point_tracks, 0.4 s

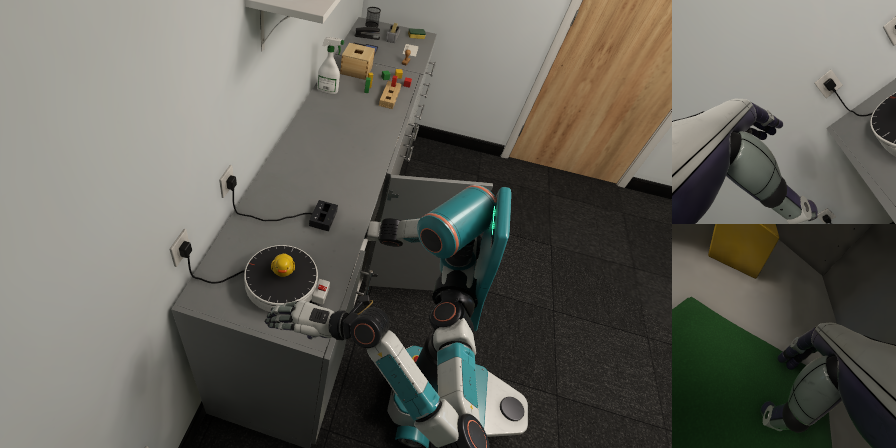R -150 189 1969, -9 67 74, -61 55 -57, 55, tips 15 13 122, 24 82 123, 6 82 123, -9 32 78, -18 32 70. L -108 245 1122, -53 45 71, 80 56 24, 93, tips 15 10 122, 21 -103 119, 4 -105 123, -13 -106 119, -28 -102 98. Camera 2086, 9 -67 -74
0: (301.2, 249.4, 1.880)
1: (305.7, 261.5, 1.990)
2: (294.5, 272.0, 1.947)
3: (0.015, 0.013, 0.122)
4: (0.024, 0.082, 0.123)
5: (0.006, 0.082, 0.123)
6: (-0.009, 0.032, 0.078)
7: (-0.018, 0.032, 0.070)
10: (315.8, 306.8, 1.036)
11: (309.8, 334.0, 1.135)
12: (272.1, 310.9, 1.108)
13: (0.015, 0.010, 0.122)
14: (0.021, -0.103, 0.119)
15: (0.004, -0.105, 0.123)
16: (-0.013, -0.106, 0.119)
17: (-0.028, -0.102, 0.098)

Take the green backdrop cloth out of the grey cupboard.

0: (301.4, 250.1, 1.883)
1: (305.8, 262.2, 1.993)
2: (294.6, 272.7, 1.950)
5: (0.006, 0.083, 0.123)
6: (-0.009, 0.031, 0.078)
7: (-0.018, 0.032, 0.071)
10: (315.9, 306.8, 1.036)
11: (309.9, 334.0, 1.135)
12: (272.2, 310.9, 1.108)
